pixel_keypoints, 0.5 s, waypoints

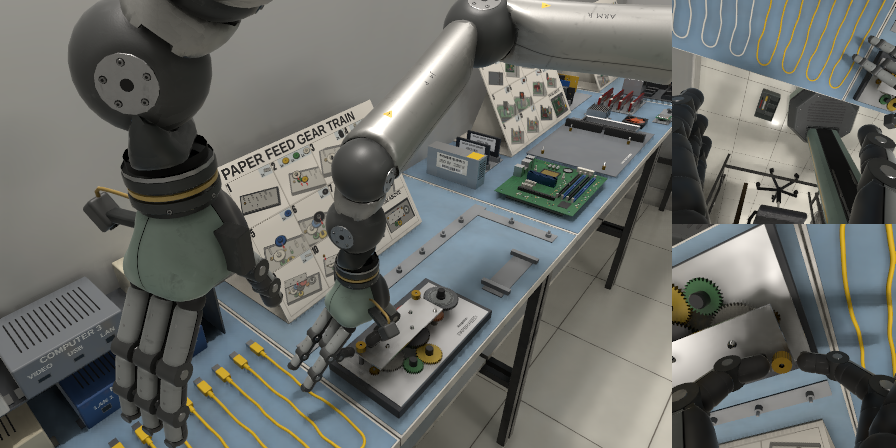R 37 193 744, 5 83 55, -86 31 -40, 21, tips 0 -21 129, 23 102 129, 0 18 131, -23 101 131. L -99 103 410, 5 83 55, 49 -50 71, 126, tips 0 76 145, 23 -74 147, 0 -74 147, -23 -74 147. Base. Camera 1426, -5 -83 -55

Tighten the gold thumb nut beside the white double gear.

R522599500525671513524704484t500500500i500500500m500500500r500502498 L351506501
